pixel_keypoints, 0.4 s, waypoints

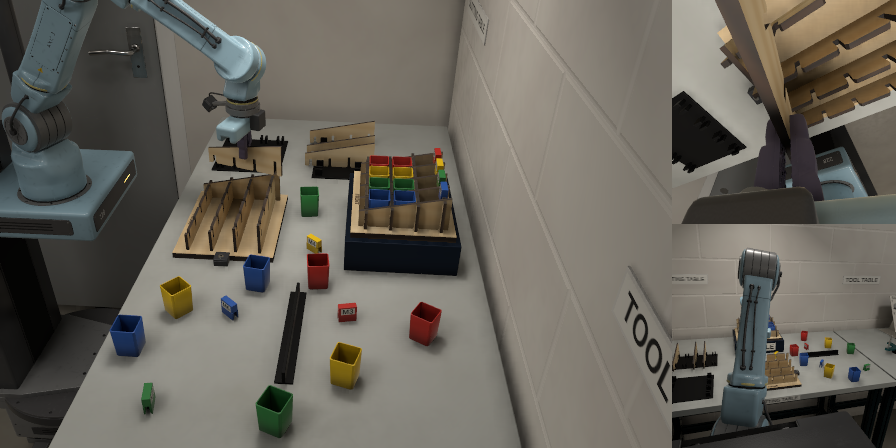R -191 -154 1289, -3 83 55, -35 51 -79, 5. Base. Camera 731, 2 -83 -55

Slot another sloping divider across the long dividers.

R395323494400399493399406496 B500500500
